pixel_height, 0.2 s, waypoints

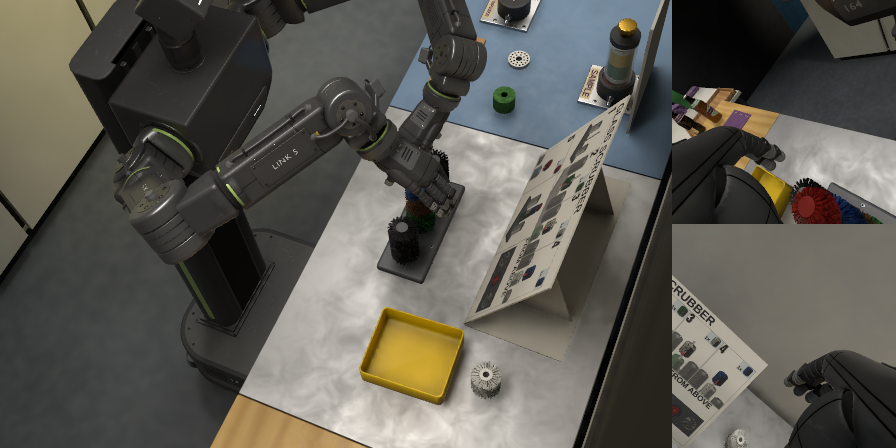R -21 1121 747, 0 100 0, 91 0 -42, 81, tips 13 -10 103, 18 89 104, 3 90 105, -11 90 102, -24 88 86. L -26 1291 946, 0 100 0, 77 0 64, 81, tips 13 11 103, 20 -89 104, 5 -90 105, -8 -34 56, -18 -32 50. Base. Camera 1555, -11 84 53, 99 13 0

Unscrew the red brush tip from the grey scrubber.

R419189435500500500500 L415152262499503500500t500500500r500500500l500500500 B500500500
